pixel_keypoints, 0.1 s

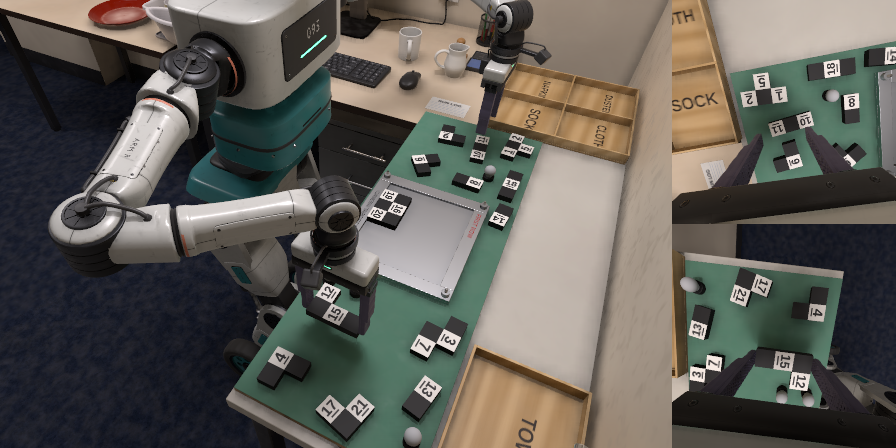R -1 153 833, 1 69 72, -87 -35 35, 101. L 379 -261 1207, 0 70 72, -49 63 -60, 77. Base. Camera 788, -1 -69 -72

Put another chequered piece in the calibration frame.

R503550512534630519473602503 L660279500 B500500500
